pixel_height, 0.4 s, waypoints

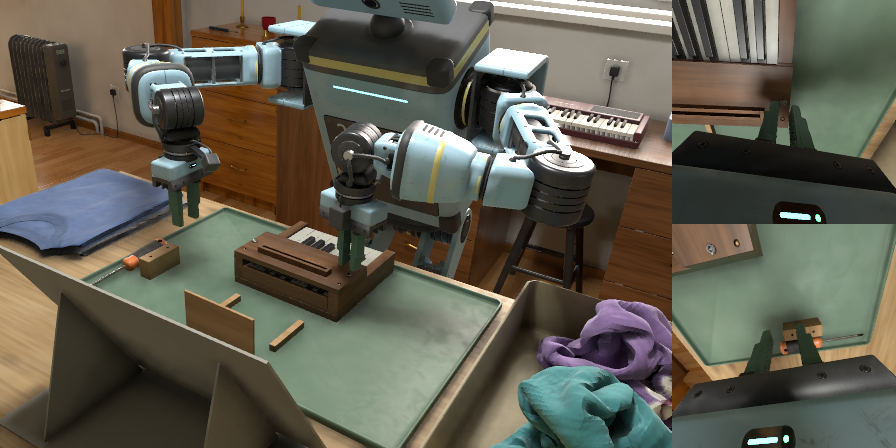R -255 524 1062, 0 100 1, -49 1 -87, 33. L 53 541 950, 0 100 0, 74 0 -67, 16. Base. Camera 649, 2 44 90, 100 -5 0

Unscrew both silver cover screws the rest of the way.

R210213131500591500497 L349259108 B500500500
